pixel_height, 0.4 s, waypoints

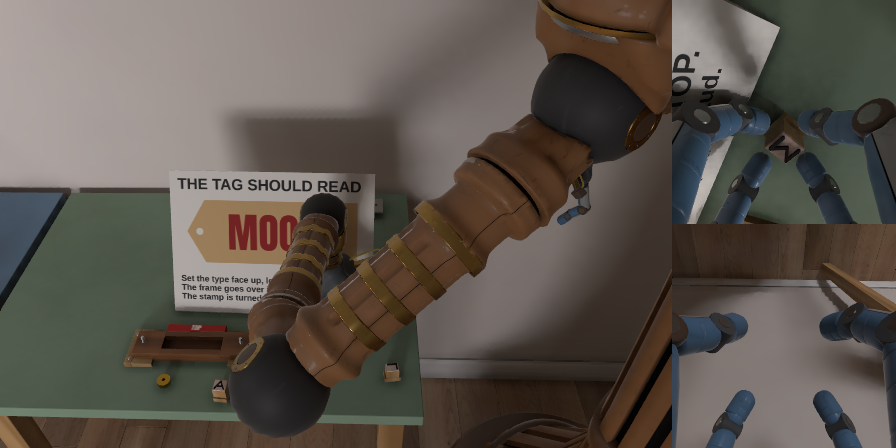R 449 874 1053, -11 99 12, -70 -16 70, 90, tips 0 -55 179, 54 0 179, 0 55 179, -54 0 179. L -37 938 768, 0 100 0, 92 0 -39, 41, tips 0 31 179, 30 0 179, 0 -30 179, -30 0 179. Base. Camera 973, -2 66 75, 100 3 0

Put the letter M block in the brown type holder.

R541203099500500500501i500500500m500500500r500500500 L329322035500500500492t500496500i495500500m500505500r505500500 B500500500
